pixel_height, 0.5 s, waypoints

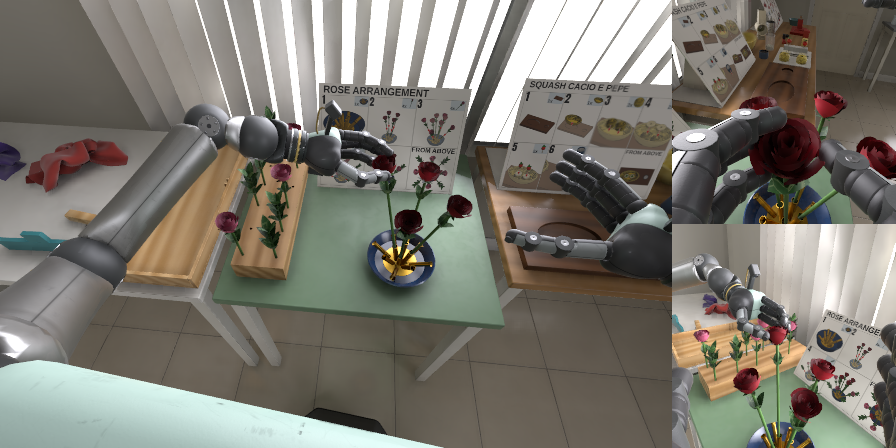R 288 332 286, -73 7 68, 67 -14 73, 126, tips 0 -75 145, 23 74 147, 0 74 147, -23 74 147. L 85 418 457, 96 27 2, 3 -3 -100, 44, tips 0 33 145, 23 -8 146, 0 -29 146, -23 -15 147. Base. Camera 739, 0 80 60, 100 0 0

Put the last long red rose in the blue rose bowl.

R544201407 L380168309500500500485t500494499i500500500m500504499r500504498 B500500500
